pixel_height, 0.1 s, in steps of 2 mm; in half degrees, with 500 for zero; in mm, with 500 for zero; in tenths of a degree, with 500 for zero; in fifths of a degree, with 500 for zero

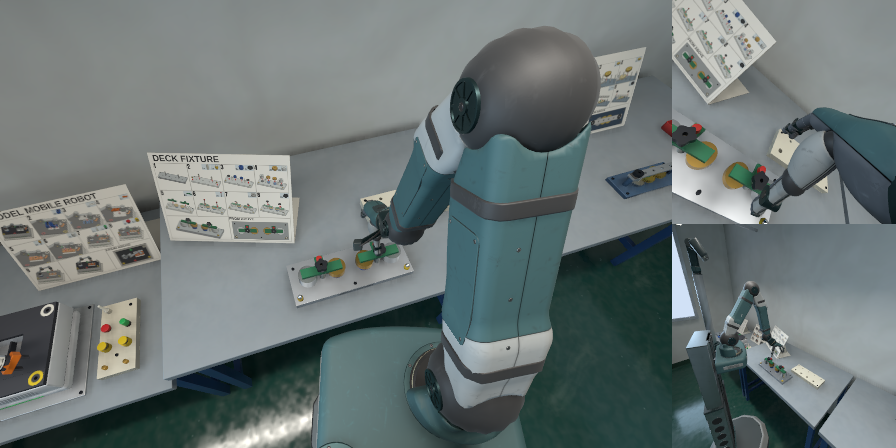R 92 712 420, 1 100 0, -19 0 98, 96, tips 15 -12 123, 24 104 125, 7 106 126. Base. Head 2 58. Camera 947, 0 85 53, 100 0 0

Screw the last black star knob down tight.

R370231118500500500500t500500500i500502500m500500500 B500500500 E500499
